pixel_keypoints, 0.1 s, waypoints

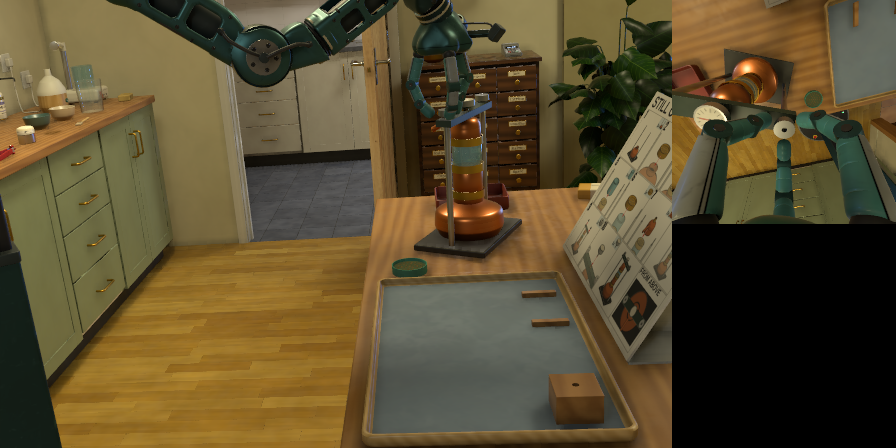R 184 -196 1302, 9 95 30, -77 26 -58, 35, tips 0 -26 153, 22 13 152, -22 13 153. Base. Camera 484, -9 -95 -30

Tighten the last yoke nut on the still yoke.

R604219500613321506602331492t500500500i500500500m500500500
